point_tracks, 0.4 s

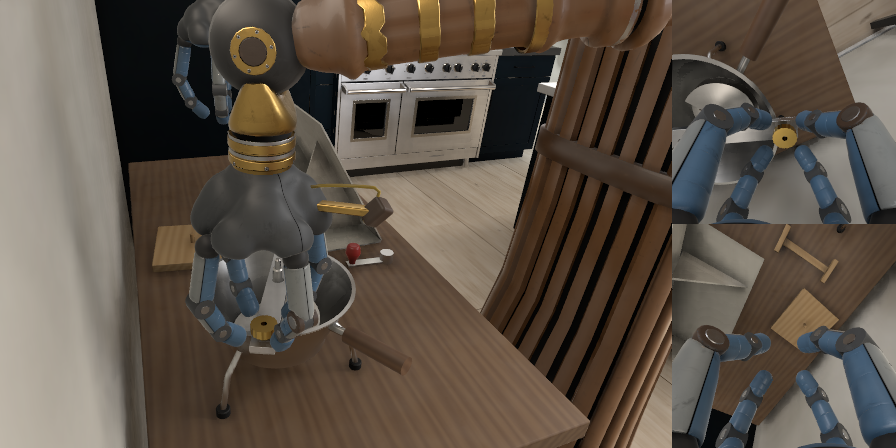R -196 -203 855, -5 88 47, -99 2 -15, 50, tips 0 -35 179, 34 0 179, 0 35 179, -34 0 179. L -78 102 527, -6 88 47, 61 41 -68, 45, tips 0 32 178, 33 0 178, 0 -32 178, -33 0 179. Camera 508, 6 -88 -47
0: (219.1, 34.5, 0.799)
1: (243.4, 107.5, 0.860)
2: (202.6, 107.0, 0.849)
3: (0.000, -0.035, 0.179)
4: (0.034, 0.000, 0.179)
5: (0.000, 0.035, 0.179)
6: (-0.034, 0.000, 0.179)
10: (262.0, 219.8, 0.470)
11: (279.1, 334.5, 0.505)
12: (248.5, 301.9, 0.549)
13: (0.000, 0.032, 0.178)
14: (0.033, 0.000, 0.178)
15: (0.000, -0.032, 0.178)
16: (-0.033, 0.000, 0.179)

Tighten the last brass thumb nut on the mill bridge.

0: (219.3, 34.5, 0.798)
1: (243.6, 107.5, 0.860)
2: (202.8, 107.0, 0.849)
3: (0.000, -0.036, 0.179)
5: (0.000, 0.034, 0.179)
10: (261.9, 219.3, 0.471)
11: (293.2, 320.2, 0.526)
12: (233.6, 314.4, 0.529)
13: (0.000, 0.033, 0.178)
15: (0.000, -0.033, 0.179)
16: (-0.032, 0.000, 0.179)
